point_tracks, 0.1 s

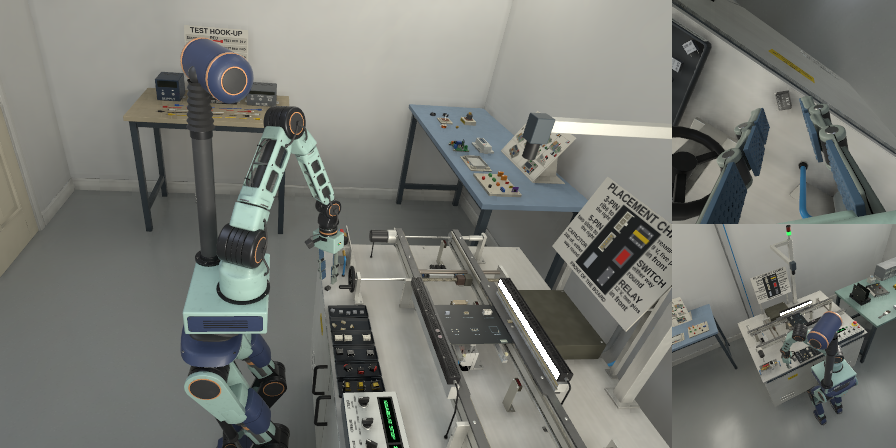R -28 188 1647, -1 88 48, -81 -28 51, 37. Base. Camera 1066, 9 -84 -53
0: (327.3, 246.4, 1.590)
1: (333.7, 277.3, 1.632)
2: (321.0, 272.0, 1.661)
base: (0.000, 0.000, 0.000)

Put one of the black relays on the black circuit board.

0: (320.1, 245.3, 1.610)
1: (332.4, 275.8, 1.640)
2: (318.4, 274.6, 1.665)
